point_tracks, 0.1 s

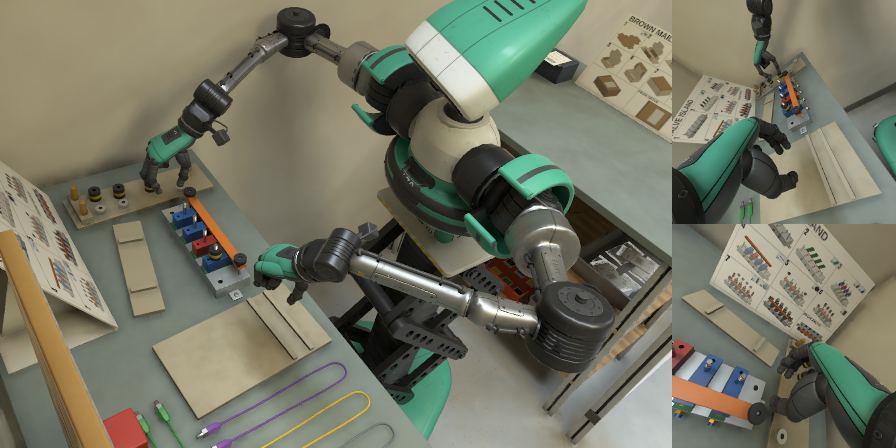R -369 -88 1248, -16 71 68, -87 23 -44, 34, tips 15 22 124, 23 71 126, 6 71 126, -10 41 66, -22 40 59. L -96 118 1011, -18 71 68, 71 57 -41, 34, tips 15 -23 124, 23 -71 125, 6 -71 125, -10 -40 66, -21 -39 60. Base. Camera 1801, 16 -71 -68
0: (165.4, 138.7, 1.166)
1: (179.7, 180.7, 1.260)
2: (155.4, 185.5, 1.236)
3: (0.015, 0.022, 0.124)
4: (0.023, 0.071, 0.126)
5: (0.006, 0.071, 0.126)
6: (-0.010, 0.041, 0.066)
7: (-0.022, 0.040, 0.059)
10: (289.5, 242.8, 0.929)
11: (291.3, 298.3, 1.000)
12: (271.1, 279.7, 1.022)
13: (0.015, -0.023, 0.124)
14: (0.023, -0.071, 0.125)
15: (0.006, -0.071, 0.125)
16: (-0.010, -0.040, 0.066)
17: (-0.021, -0.039, 0.060)
base: (0.000, 0.000, 0.000)

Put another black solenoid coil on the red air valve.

0: (151.7, 127.1, 1.203)
1: (166.5, 169.1, 1.296)
2: (142.2, 173.0, 1.273)
3: (0.015, 0.022, 0.125)
6: (-0.010, 0.040, 0.066)
7: (-0.021, 0.040, 0.060)
10: (289.4, 242.8, 0.929)
11: (291.2, 298.3, 1.000)
12: (271.0, 279.7, 1.022)
13: (0.015, -0.022, 0.124)
17: (-0.022, -0.039, 0.059)
